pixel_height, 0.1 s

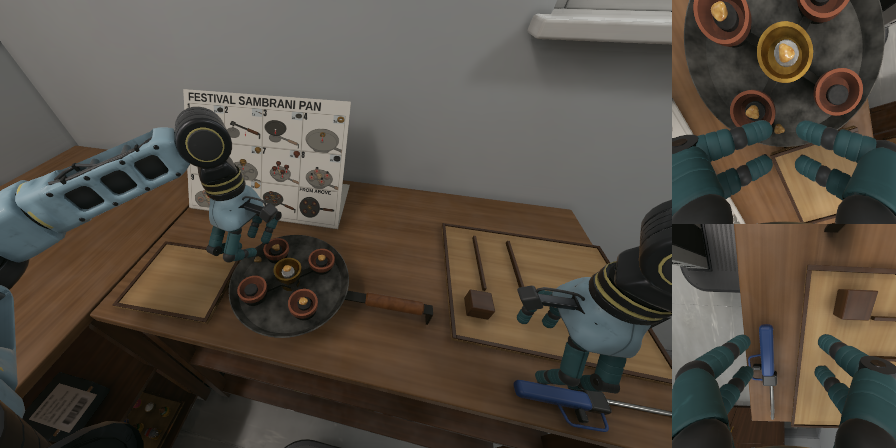R 300 388 142, 0 100 0, 17 0 99, 66, tips 19 -41 132, 19 41 131, -19 41 131, -19 -41 131. L -155 389 322, 11 99 -7, -51 0 -86, 19, tips 19 17 109, 19 -17 109, -19 -18 109, -19 18 109. Base. Head 12 45. Camera 493, 0 71 71, 100 0 0

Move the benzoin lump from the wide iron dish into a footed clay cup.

R547346105500500500501t500500500i500500500m500501500r500499500 L246246087498496496501t500500500i500500500m500500500r500500500 B500500500
